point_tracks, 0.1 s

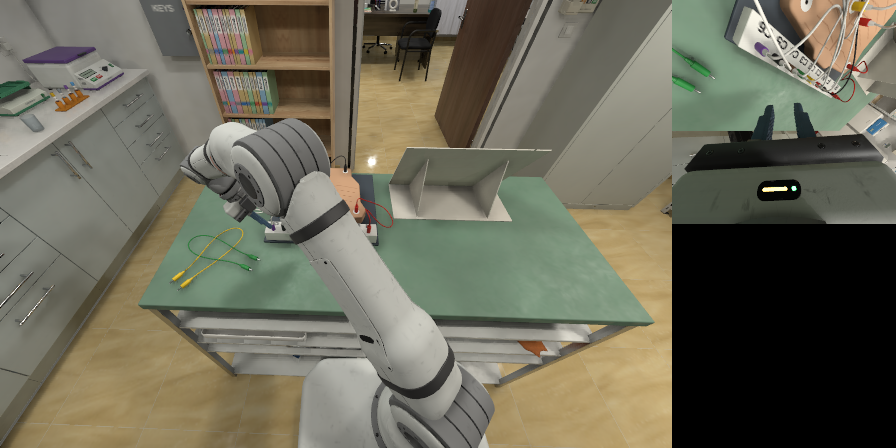R -179 -13 740, 57 54 62, 66 -75 4, 28. Base. Head 0 48. Camera 690, 0 -67 -74
0: (237.3, 192.3, 0.666)
1: (265.7, 224.7, 0.739)
2: (277.1, 212.0, 0.741)
base: (0.000, 0.000, 0.000)
head: (-0.001, 0.838)

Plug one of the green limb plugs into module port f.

0: (232.5, 193.8, 0.671)
1: (261.3, 228.0, 0.734)
2: (272.5, 214.8, 0.742)
